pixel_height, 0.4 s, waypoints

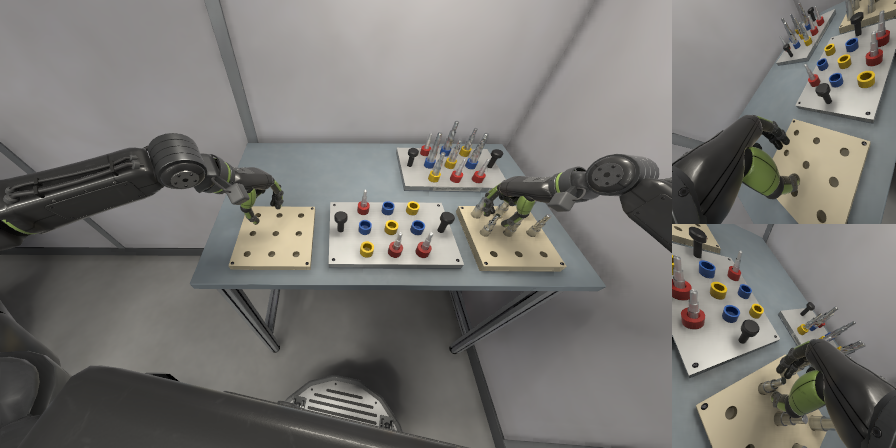R 397 458 398, 0 100 0, -51 0 86, 27, tips 15 26 125, 24 68 126, 6 68 125, -10 40 66, -21 39 60. L -163 424 386, 1 100 0, -59 1 -81, 46, tips 15 -16 124, 23 -78 126, 7 -77 125, -10 -41 66, -21 -39 59. Base. Camera 551, 0 77 63, 100 0 0

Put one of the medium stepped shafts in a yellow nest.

R495218085500500500501t500500500i500500500m500500500r500500499l501500499 L264210127500500500501t500501500i500499500m500499500r500500500l500500500 B500500500
